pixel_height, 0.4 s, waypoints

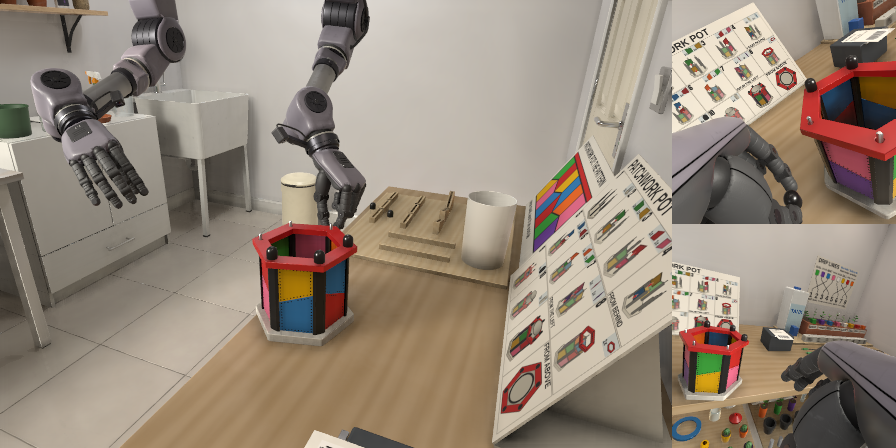R -334 243 702, 46 89 -2, 43 -24 -87, 96, tips 15 -12 123, 26 105 124, 5 106 125, -16 106 122, -40 102 103. L -1 317 737, -13 98 -16, -77 0 64, 3, tips 15 -34 124, 22 -60 125, 5 -45 64, -12 -42 57, -27 -39 52. Base. Camera 426, 1 39 92, 100 -2 0

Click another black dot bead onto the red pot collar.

R134189183500500500500t500500500i500500500m500500500r500500500 L335201157500555500497t501494499i499506498m500500500r500501501l500500500 B500500500
